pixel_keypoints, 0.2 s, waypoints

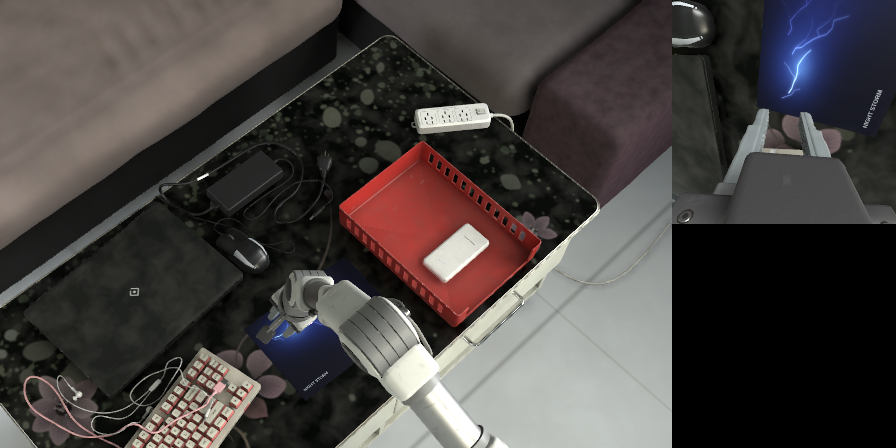R -105 189 1907, -24 33 91, 65 75 -10, 32. Camera 1831, 4 -52 -86

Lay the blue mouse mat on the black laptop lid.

R483625500464637501483672498
